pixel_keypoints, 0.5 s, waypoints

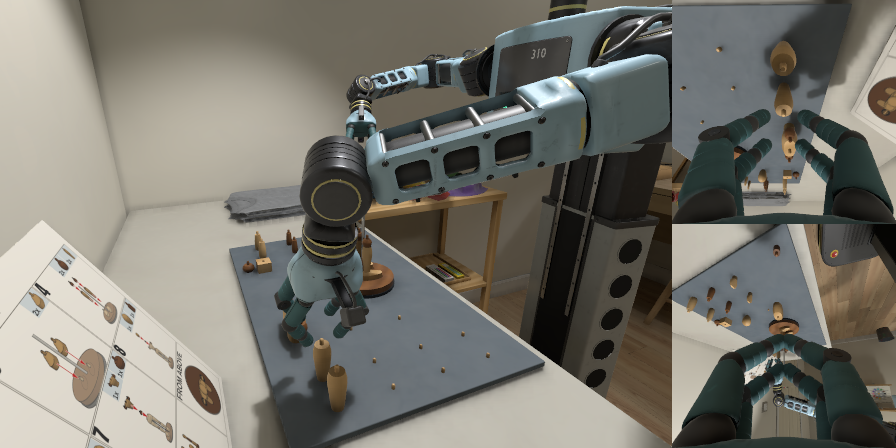R 67 -179 975, -2 93 -38, 100 0 -5, 0, tips 19 -5 129, 19 5 130, -19 5 130, -19 -5 130. L -22 130 487, -10 78 62, -94 14 -33, 27, tips 19 22 131, 19 -22 131, -19 -22 131, -19 21 131. Base. Camera 1165, -2 -94 -34

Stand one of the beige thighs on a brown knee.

R524343500t500517490i500475483m500474483r500525484 L488566529460665522500652528t500505500i500495500m500495500r500506501
